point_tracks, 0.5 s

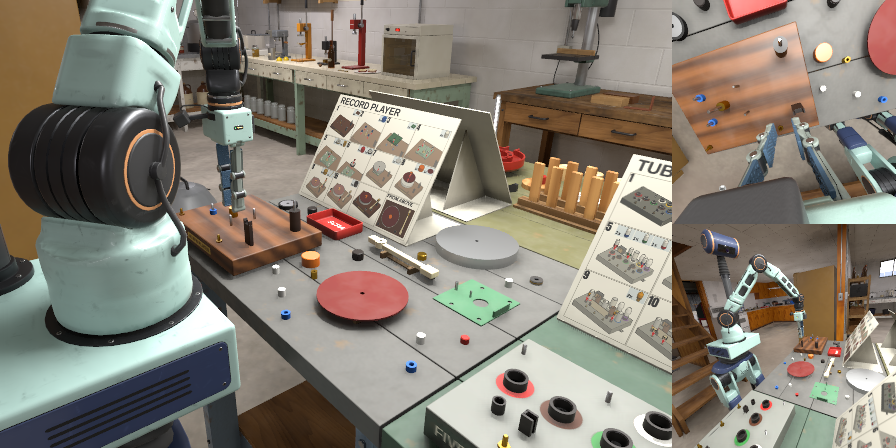R -207 -52 994, -1 91 41, 61 33 -72, 29. Base. Camera 487, 0 -92 -40
0: (227.1, 138.5, 0.945)
1: (226.5, 193.6, 1.012)
2: (237.8, 200.7, 0.977)
base: (0.000, 0.000, 0.000)

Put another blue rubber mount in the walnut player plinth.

0: (249.2, 162.8, 0.855)
1: (246.9, 221.9, 0.921)
2: (260.0, 230.6, 0.886)
